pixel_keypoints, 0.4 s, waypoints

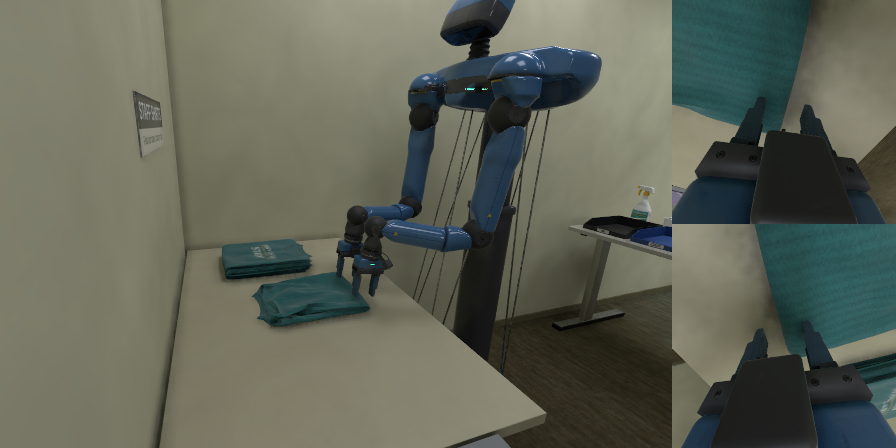R 40 185 1293, -16 96 22, -93 -7 -37, 52. L 92 226 1156, -16 96 22, 93 7 37, 52. Base. Camera 571, 3 -96 -27

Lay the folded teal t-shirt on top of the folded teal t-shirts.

R513537502517581504497581501 L531559503535609505513609501
